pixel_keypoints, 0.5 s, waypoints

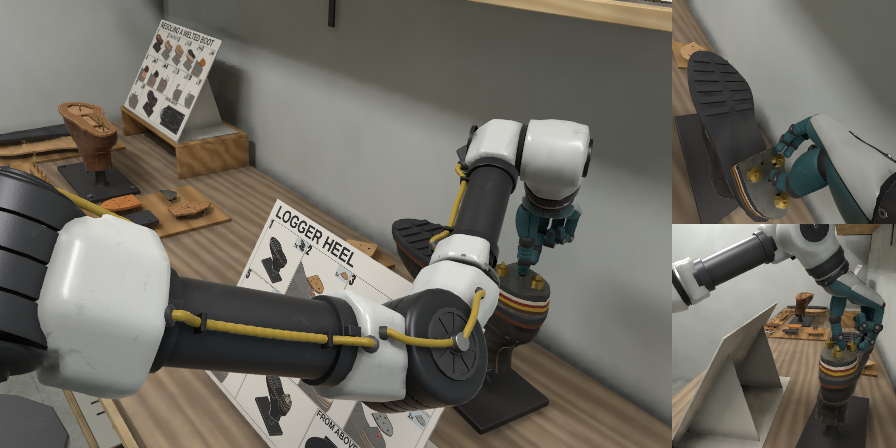R 272 52 873, -4 90 44, 41 -39 82, 25, tips 16 27 124, 24 67 125, 6 67 125, -10 40 66, -21 40 59. Base. Camera 658, 4 -90 -44

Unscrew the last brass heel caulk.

R703436503673554520699551485t500500500i501500500m500500500l500499501
